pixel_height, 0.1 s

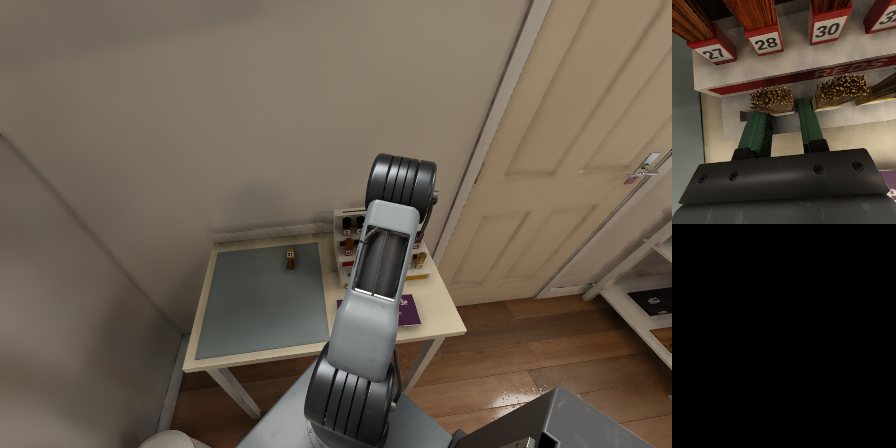R 96 726 519, -9 70 71, 99 0 13, 32. Base. Head -48 44. Camera 783, 0 70 72, 100 0 0

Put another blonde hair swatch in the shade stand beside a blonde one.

R365272056500500500506 B500500500
